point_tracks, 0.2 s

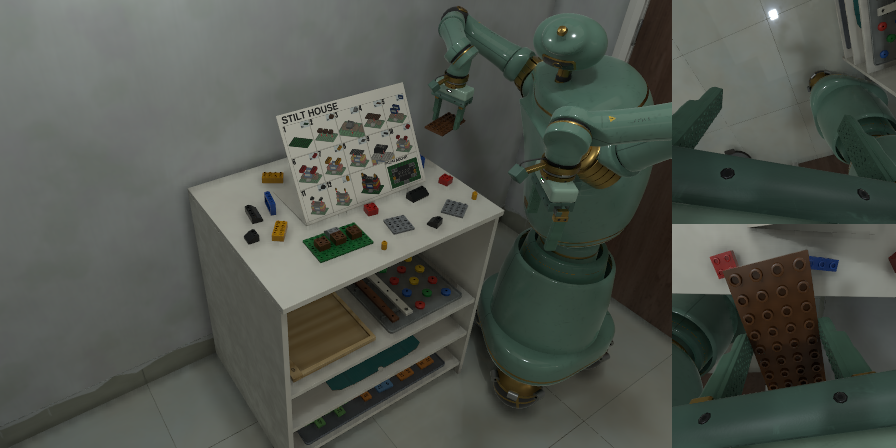R 330 -309 1659, -7 76 65, -75 -47 47, 63. L 410 2 1107, -2 79 61, 0 -61 79, 110. Base. Camera 926, 2 -79 -61
0: (453.6, 82.8, 1.581)
1: (457.0, 125.2, 1.640)
2: (433.7, 114.5, 1.679)
10: (556.1, 173.2, 1.033)
11: (531.3, 205.1, 1.158)
12: (550.6, 245.1, 1.055)
base: (0.000, 0.000, 0.000)

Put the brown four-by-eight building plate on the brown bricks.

0: (462.1, 88.7, 1.533)
1: (463.0, 130.9, 1.598)
2: (440.0, 121.8, 1.624)
10: (556.3, 173.3, 1.033)
11: (531.4, 205.0, 1.158)
12: (550.6, 245.1, 1.055)
